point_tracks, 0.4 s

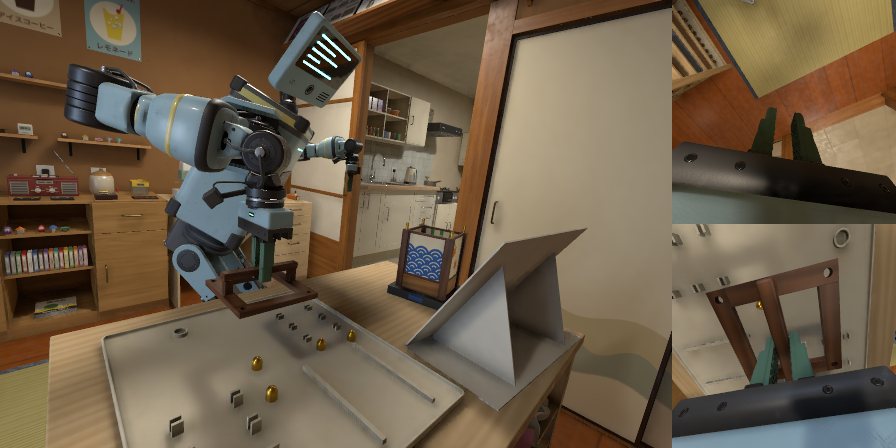R -132 87 544, -9 98 19, -65 -20 73, 15. L 67 -174 1523, -9 98 20, -3 -20 98, 20. Base. Camera 360, 9 -98 -19
0: (264.1, 205.3, 0.522)
1: (265.6, 275.1, 0.532)
2: (256.2, 268.8, 0.557)
10: (350.7, 163.6, 1.499)
11: (348.1, 187.7, 1.542)
12: (348.7, 188.4, 1.503)
base: (0.000, 0.000, 0.000)

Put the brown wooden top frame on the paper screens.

0: (310.7, 172.8, 0.568)
1: (309.2, 236.6, 0.584)
2: (302.8, 234.2, 0.598)
10: (350.8, 163.7, 1.499)
11: (348.1, 187.7, 1.542)
12: (348.7, 188.4, 1.503)
